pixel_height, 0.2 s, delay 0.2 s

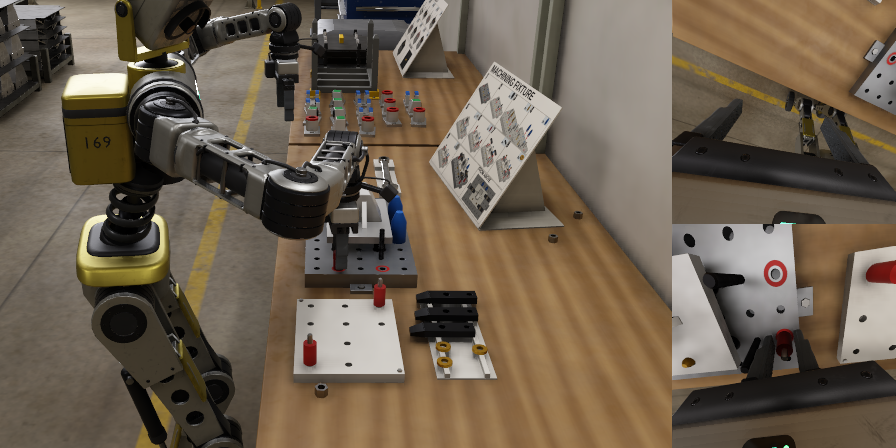R 18 640 1279, 0 100 0, 12 0 -99, 28. L -111 508 1791, 0 100 0, 21 0 -98, 110. Base. Camera 690, 1 41 91, 100 -2 0

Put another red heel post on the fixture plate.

R339236092 B500500500
